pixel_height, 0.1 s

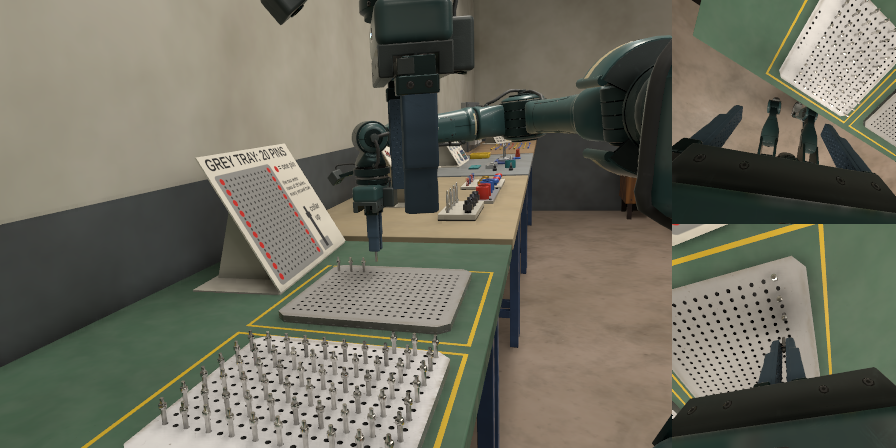R 62 247 1015, 0 100 0, 35 0 94, 7. L 53 50 393, 0 100 0, 3 0 100, 110. Base. Camera 319, -1 19 98, 100 7 0

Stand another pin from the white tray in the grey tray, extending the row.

R375250057501500500493 L410182268
